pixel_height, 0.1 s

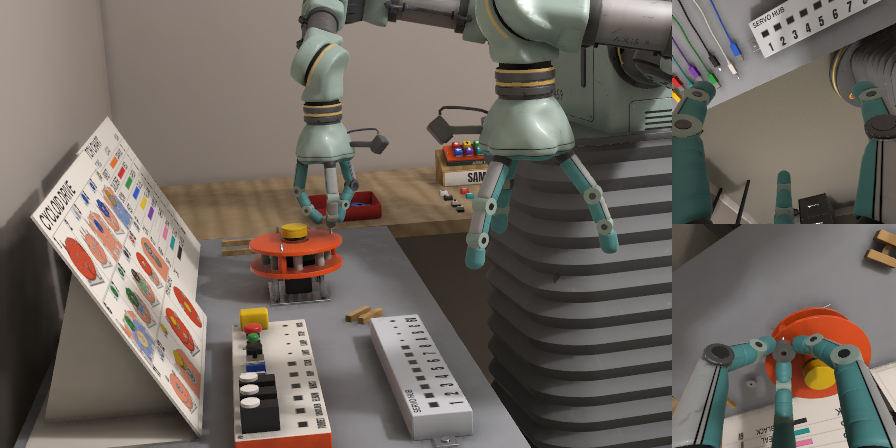R -32 380 1637, 0 100 0, -76 0 -65, 19, tips 0 -18 146, 15 9 146, -15 8 145. L 184 286 1077, 0 100 0, -21 0 98, 142, tips 0 82 147, 71 -41 147, -71 -41 147. Base. Camera 494, -1 23 97, 100 6 0

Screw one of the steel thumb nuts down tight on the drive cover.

R328219108500500500484t500506498i492494496m505497498 L526238209500500500500 B500500500
